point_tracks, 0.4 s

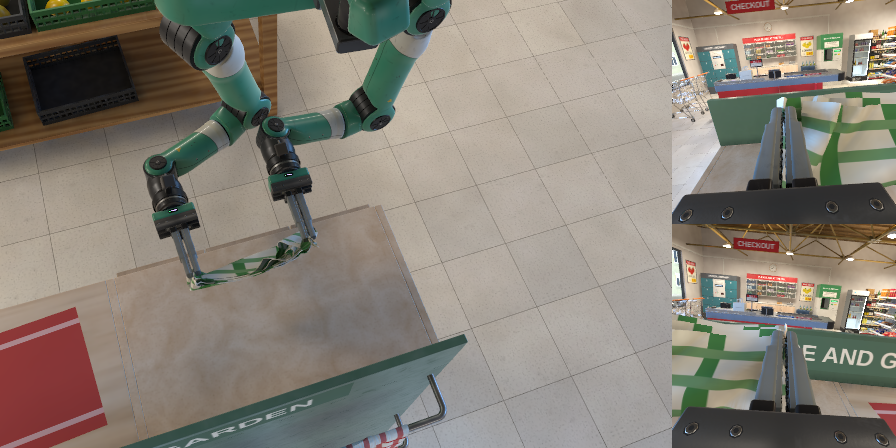R -266 84 1215, 38 77 -51, -93 30 -23, 3. L -54 19 1264, 32 84 -43, -94 25 -21, 3. Base. Camera 2488, 8 -45 -89
0: (175.0, 218.6, 1.276)
1: (197.4, 266.5, 1.217)
2: (185.3, 270.5, 1.212)
10: (288.8, 182.2, 1.315)
11: (301.3, 234.6, 1.261)
12: (312.5, 231.6, 1.266)
base: (0.000, 0.000, 0.000)

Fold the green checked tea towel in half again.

0: (176.0, 221.5, 1.274)
1: (197.4, 268.5, 1.212)
2: (186.8, 271.9, 1.207)
10: (289.7, 184.8, 1.314)
11: (303.0, 235.8, 1.256)
12: (313.0, 233.1, 1.260)
